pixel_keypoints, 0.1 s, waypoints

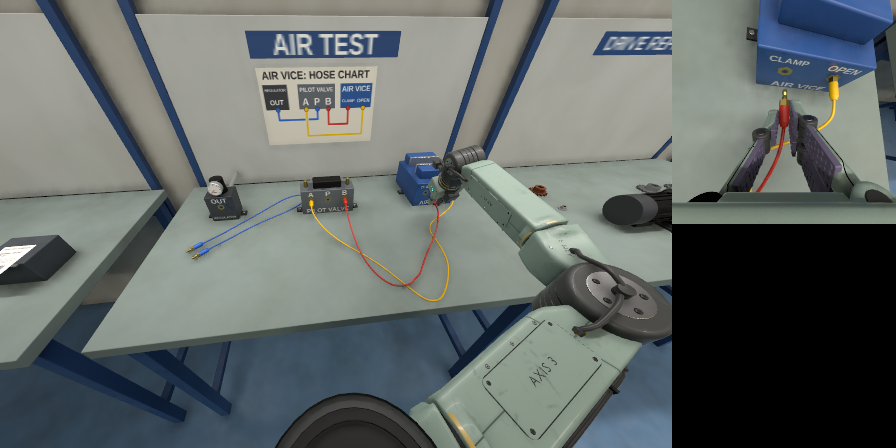R 342 -84 776, 14 26 96, 96 -28 -6, 13. Base. Head 11 40. Camera 512, 0 -77 -64

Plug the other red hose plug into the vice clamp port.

R606435518592459515598456515 B500501500 E501500
